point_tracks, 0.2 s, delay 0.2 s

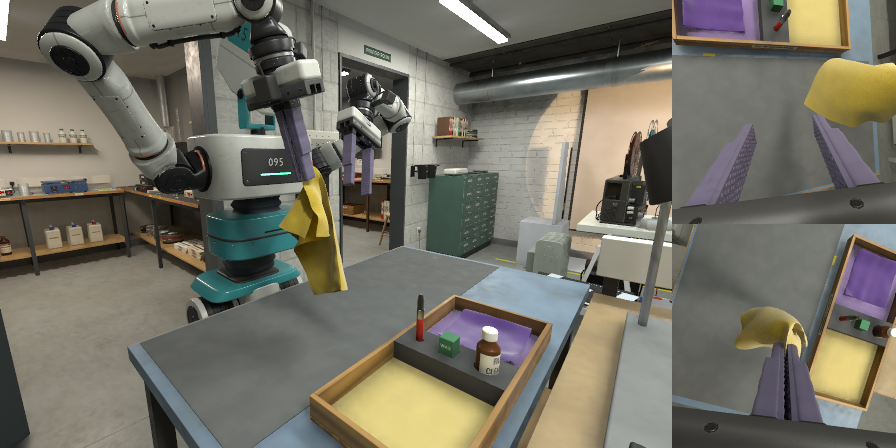R -54 -88 560, 23 91 34, 82 1 -57, 2. L 50 -89 746, -5 97 -25, -59 -23 -77, 64. Base. Camera 364, -1 -98 -20
0: (284.2, 99.9, 0.520)
1: (298.8, 172.5, 0.567)
2: (308.7, 171.4, 0.554)
10: (358.6, 137.5, 0.776)
11: (346.7, 178.2, 0.713)
12: (366.2, 190.0, 0.778)
base: (0.000, 0.000, 0.000)

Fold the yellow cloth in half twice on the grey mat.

0: (289.0, 97.4, 0.531)
1: (297.0, 171.0, 0.565)
2: (307.9, 169.5, 0.553)
10: (371.0, 149.7, 0.782)
11: (354.8, 188.4, 0.718)
12: (367.3, 202.2, 0.790)
